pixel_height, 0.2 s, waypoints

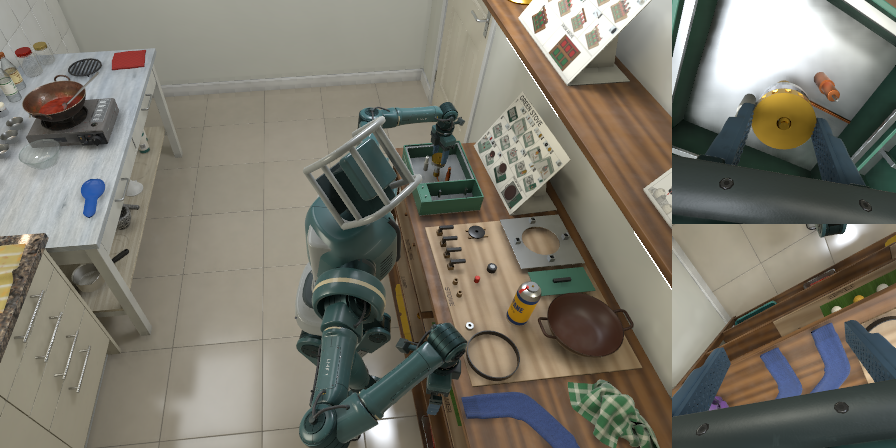R 209 1093 459, 0 100 0, 16 0 99, 110. L 395 1277 1473, 0 100 0, 35 0 -94, 56. Base. Camera 1390, -1 75 66, 100 1 0

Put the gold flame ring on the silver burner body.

R432384297 L438158101499498501515 B500500500
